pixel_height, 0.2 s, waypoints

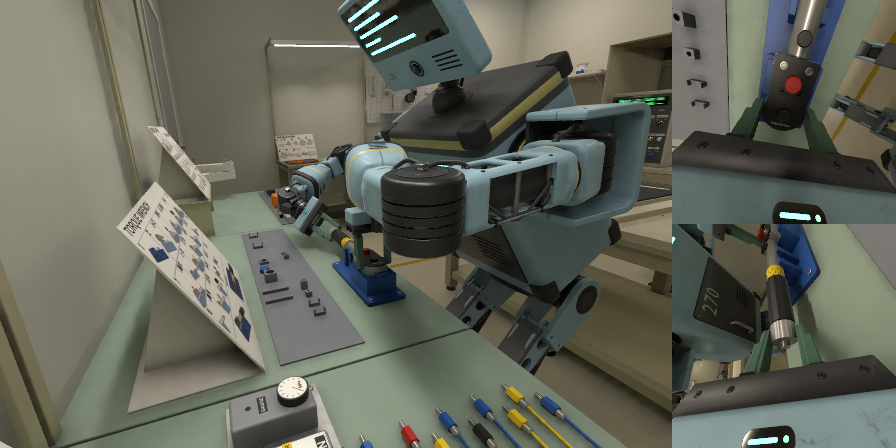R -26 311 965, 69 37 -62, -60 77 -22, 33. L 68 298 704, 0 100 -1, 94 0 33, 56. Base. Camera 368, -2 28 96, 100 6 0

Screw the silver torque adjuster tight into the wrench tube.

R332231057500501501514 L373259071501499500490 B500500500
